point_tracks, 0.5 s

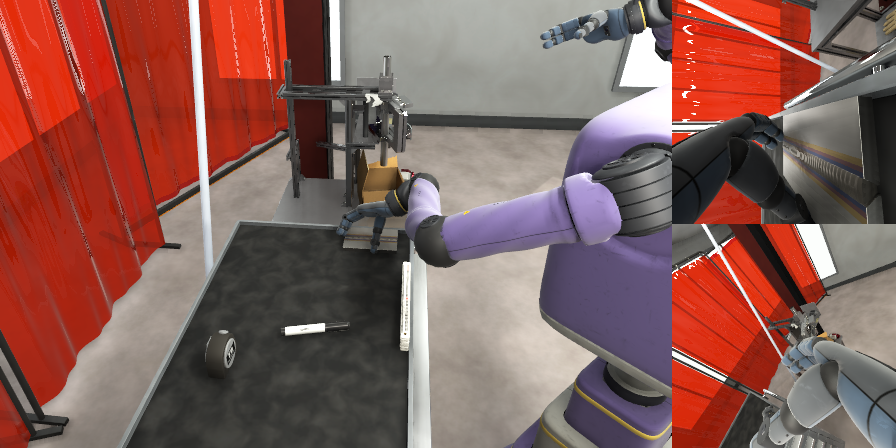R 464 -381 1054, -89 44 -9, -21 -24 95, 83, tips 17 -11 104, 26 92 107, 7 92 107. L 55 38 1260, -46 89 4, 75 41 -52, 83, tips 15 10 104, 26 -92 106, 7 -92 106. Camera 741, -2 -84 -55
0: (612.5, 11.8, 1.065)
1: (579.3, 33.1, 1.006)
2: (547.6, 38.5, 1.103)
3: (0.017, -0.011, 0.104)
4: (0.026, 0.092, 0.107)
5: (0.007, 0.092, 0.107)
10: (380.5, 194.7, 1.255)
11: (374.1, 247.7, 1.233)
12: (341.6, 229.6, 1.286)
13: (0.015, 0.010, 0.104)
14: (0.026, -0.092, 0.106)
15: (0.007, -0.092, 0.106)

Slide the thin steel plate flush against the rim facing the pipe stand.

0: (612.4, 11.8, 1.066)
1: (579.3, 33.1, 1.007)
2: (547.6, 38.4, 1.104)
10: (379.0, 197.0, 1.250)
11: (370.0, 248.9, 1.232)
12: (342.4, 233.3, 1.278)
13: (0.022, 0.006, 0.105)
14: (0.026, -0.085, 0.107)
15: (0.007, -0.090, 0.106)
